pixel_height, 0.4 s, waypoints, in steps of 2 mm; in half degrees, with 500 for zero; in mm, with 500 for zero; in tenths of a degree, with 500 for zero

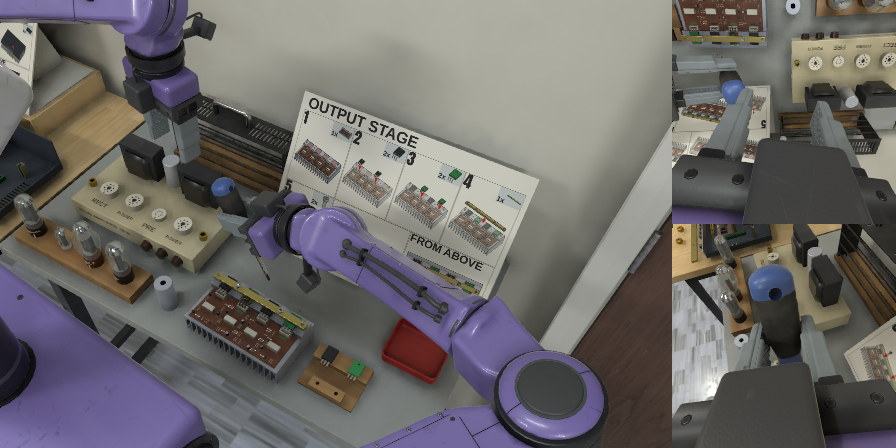R -122 685 597, -69 45 57, 62 -3 78, 33. L -203 567 629, -1 100 0, -74 -1 67, 58. Base. Camera 1709, 3 76 65, 100 -4 0

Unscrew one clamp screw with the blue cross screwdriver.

R228217522527506537490 L220169570500499499500 B500500500
